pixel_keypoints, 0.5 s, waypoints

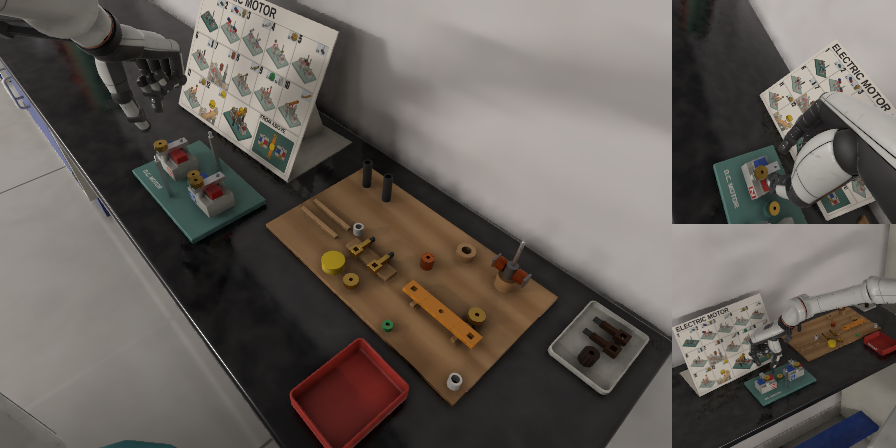R -343 -206 822, 1 67 74, 14 -74 66, 20, tips 21 38 176, 22 95 178, 9 63 103, -14 57 93, -30 55 84. Base. Camera 606, -1 -69 -73

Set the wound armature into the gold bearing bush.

R292239499311340502319325497t500500500i500499500m500499502r500500500l500500500 B504480500
